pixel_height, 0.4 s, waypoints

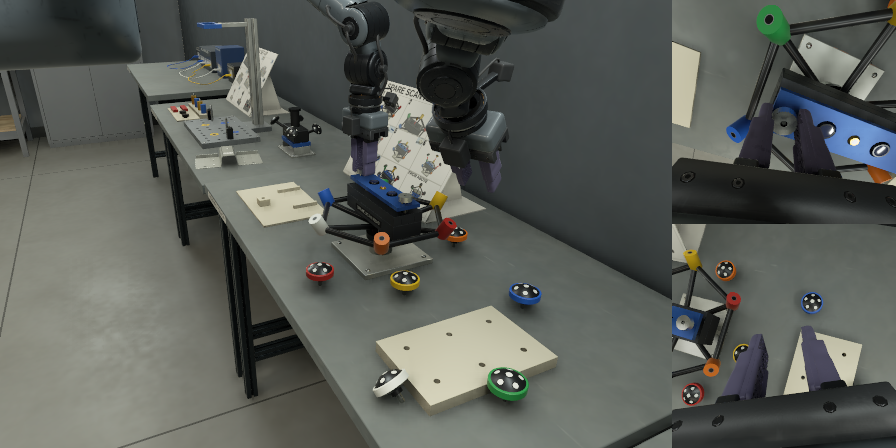R 212 264 723, 37 82 44, 76 0 -65, 36. L 58 359 1046, 0 100 0, 59 0 -80, 24. Base. Camera 531, 0 43 90, 100 0 0

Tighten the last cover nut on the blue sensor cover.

R477176266 L362166173500597500476
